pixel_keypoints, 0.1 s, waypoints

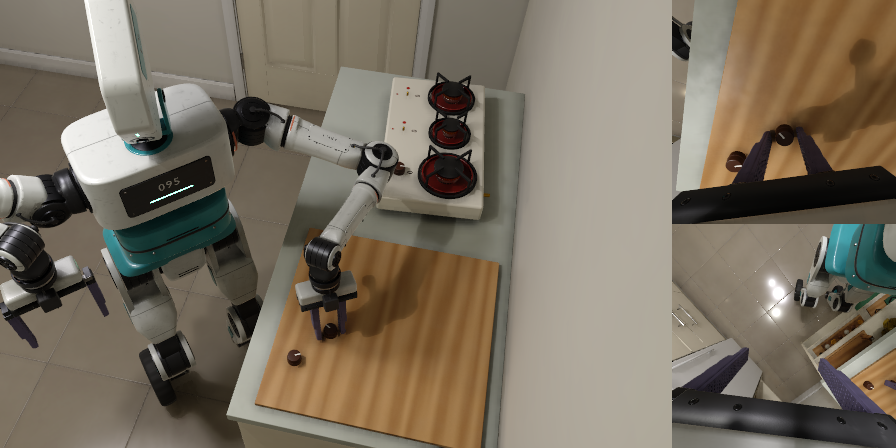R -519 194 1315, 0 60 80, 87 -40 30, 128. L -14 250 1595, 5 72 69, 96 -23 17, 46. Base. Camera 1452, 0 -60 -80

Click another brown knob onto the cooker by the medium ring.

R212600500 L490607500501653499485660501 B500500500
